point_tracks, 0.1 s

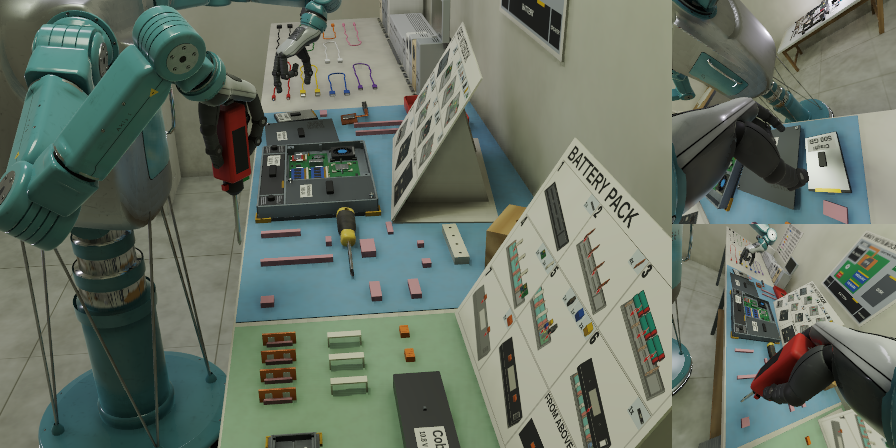R -145 -108 1081, 1 82 58, 58 -48 66, 35, tips 15 13 124, 22 63 126, 3 64 125. L -104 -342 1852, 4 89 45, 75 -33 58, 48, tips 16 -4 123, 15 -90 126, 6 -44 74. Base. Camera 624, -5 -89 -45
0: (225.0, 68.5, 1.011)
1: (220.0, 155.5, 1.062)
2: (246.0, 139.4, 1.099)
3: (0.015, 0.013, 0.124)
4: (0.022, 0.063, 0.126)
5: (0.003, 0.064, 0.125)
10: (289.0, 33.2, 1.797)
11: (303.1, 79.6, 1.871)
12: (281.3, 85.7, 1.832)
13: (0.016, -0.004, 0.123)
14: (0.015, -0.090, 0.126)
15: (0.006, -0.044, 0.074)
base: (0.000, 0.000, 0.000)

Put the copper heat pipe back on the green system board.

0: (224.7, 67.6, 1.011)
1: (223.3, 152.5, 1.067)
2: (242.3, 140.8, 1.094)
3: (0.019, 0.057, 0.110)
4: (0.020, 0.035, 0.113)
5: (0.004, 0.048, 0.118)
10: (308.1, 36.0, 1.797)
11: (316.9, 82.4, 1.872)
12: (305.3, 88.3, 1.832)
13: (0.016, -0.016, 0.107)
14: (0.015, -0.079, 0.108)
15: (0.007, -0.044, 0.075)
